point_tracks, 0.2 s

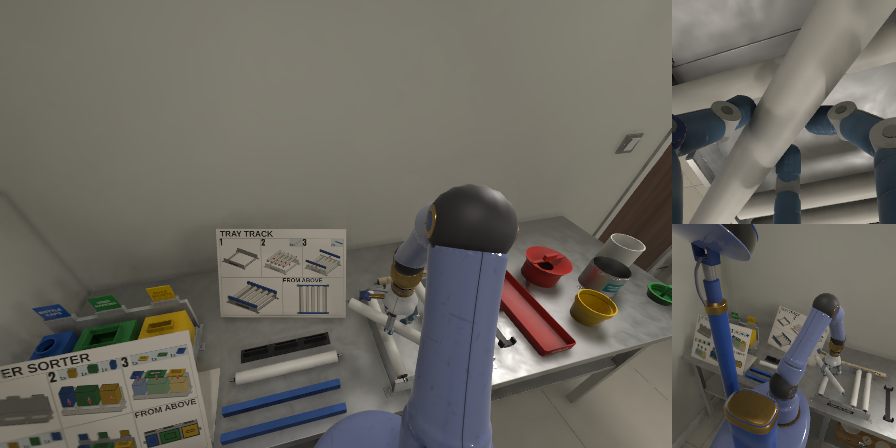R 168 281 795, 0 79 61, 54 -51 67, 32, tips 0 -29 146, 17 14 144, -17 14 145. Base. Camera 827, 0 -79 -61
0: (399.9, 294.8, 0.721)
1: (390.0, 328.5, 0.778)
2: (397.4, 314.7, 0.812)
3: (0.000, -0.029, 0.146)
4: (0.017, 0.014, 0.144)
5: (-0.017, 0.014, 0.145)
base: (0.000, 0.000, 0.000)

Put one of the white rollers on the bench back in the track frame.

0: (407.7, 291.6, 0.732)
1: (397.4, 322.4, 0.795)
2: (404.5, 313.9, 0.817)
3: (0.000, -0.019, 0.143)
4: (0.013, 0.008, 0.142)
5: (-0.013, 0.007, 0.142)
